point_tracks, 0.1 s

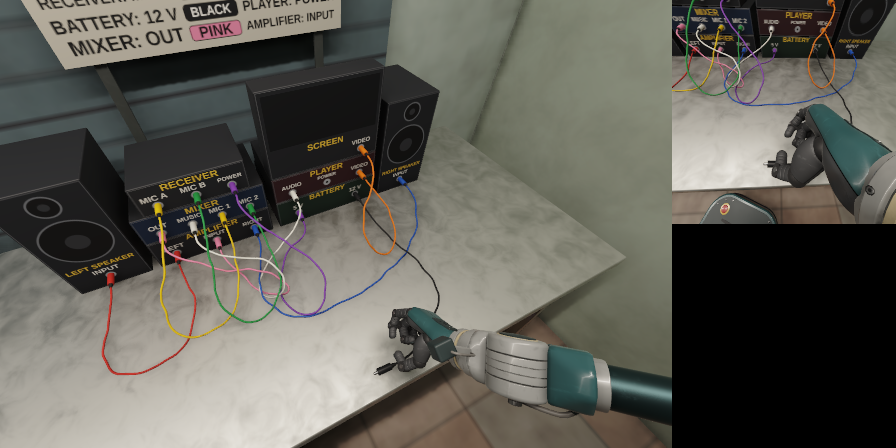R 105 230 564, -53 65 55, -10 -69 71, 12, tips 17 28 106, 17 67 108, 7 44 74, -10 41 66, -22 39 60. Base. Camera 653, 0 -67 -74
0: (437.3, 315.8, 0.497)
1: (393.5, 355.3, 0.552)
2: (389.4, 338.1, 0.575)
3: (0.017, 0.028, 0.106)
4: (0.017, 0.067, 0.108)
5: (0.007, 0.044, 0.074)
6: (-0.010, 0.041, 0.066)
7: (-0.022, 0.039, 0.060)
base: (0.000, 0.000, 0.000)

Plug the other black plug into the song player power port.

0: (442.7, 320.7, 0.499)
1: (398.6, 359.1, 0.555)
2: (394.0, 341.6, 0.577)
3: (0.017, 0.027, 0.106)
6: (-0.010, 0.041, 0.067)
7: (-0.021, 0.039, 0.059)
